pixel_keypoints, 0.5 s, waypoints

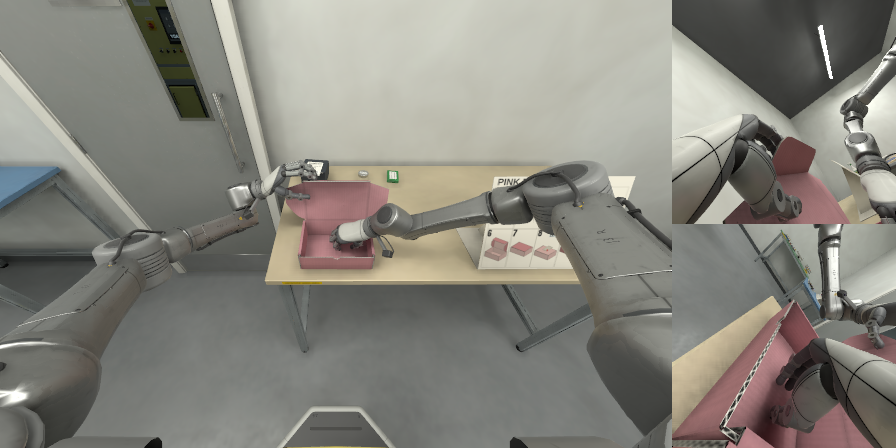R 35 79 790, -6 41 91, -100 -8 -3, 30, tips 15 28 134, 25 73 136, 6 74 135, -11 74 131. L -84 -117 705, 94 19 27, -32 71 63, 65, tips 12 -10 134, 25 -91 135, 7 -91 135, -12 -92 131. Base. Head 0 45. Camera 636, 0 -71 -71

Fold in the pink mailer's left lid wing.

R513516507517535506500533505t500498501i501501500m500500499 L411404457448444459457396463t499509500i500490500m500490500r500490500 B500500500
